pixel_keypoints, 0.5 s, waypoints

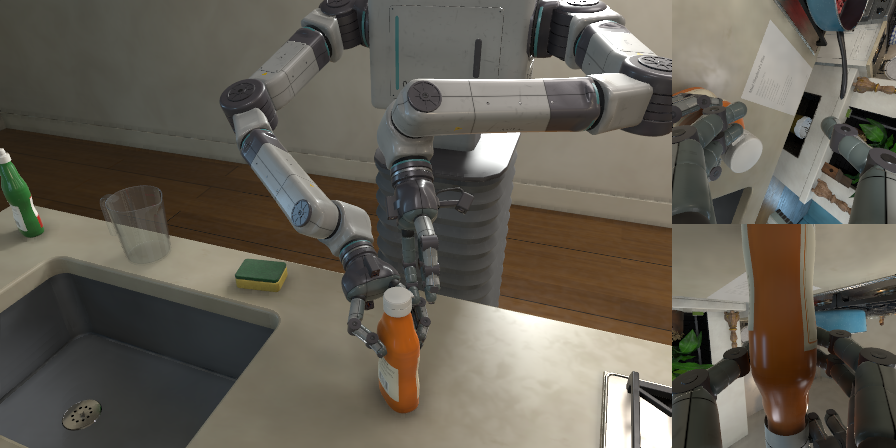R 94 174 822, 35 73 -59, 94 -23 27, 43, tips 0 -31 145, 12 30 146, -12 30 146. L 123 86 749, 9 95 -28, -1 -29 -96, 73, tips 0 45 146, 12 -43 147, -12 -48 147. Camera 703, -6 -85 -52

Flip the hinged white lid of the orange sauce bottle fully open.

R532580503548682507577668502t500528490i500479494m500478494 L563439469578556468569577466t500500499i500499500m500507500
